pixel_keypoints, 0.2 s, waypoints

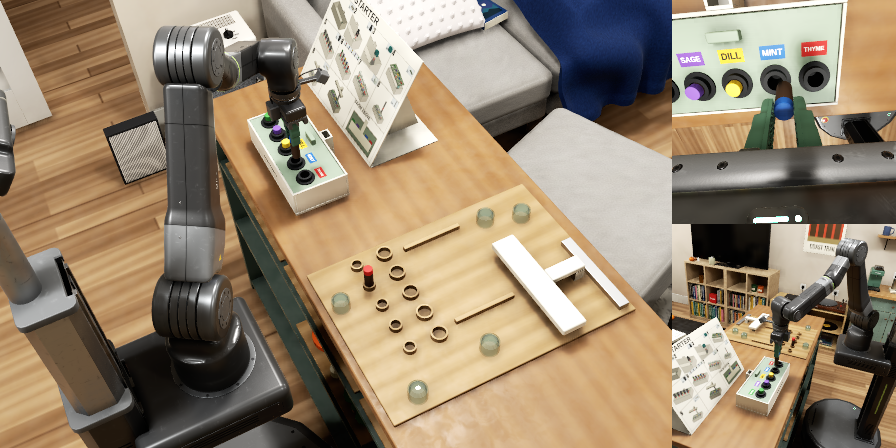R -97 -198 1870, 9 66 75, 42 65 -63, 18. Base. Camera 1432, -8 -66 -75

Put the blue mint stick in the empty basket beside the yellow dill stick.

R448308507453365504457372510 B500500500
